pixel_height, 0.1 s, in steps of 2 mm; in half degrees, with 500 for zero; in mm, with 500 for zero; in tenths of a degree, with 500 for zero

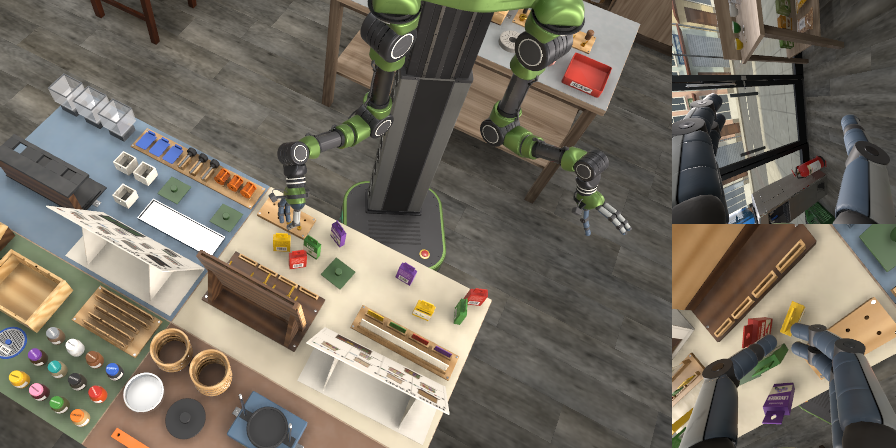R -29 1636 918, -19 94 -30, -44 20 88, 15, tips 0 -16 145, 12 16 147, -12 15 146. L 975 1542 880, 55 50 -67, -31 87 38, 126, tips 0 75 145, 12 -74 147, -12 -74 147. Base. Camera 2602, 7 87 49, 100 -8 0

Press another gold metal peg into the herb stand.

R289213470518506483501t500500500i500501500m500500500 L604229530
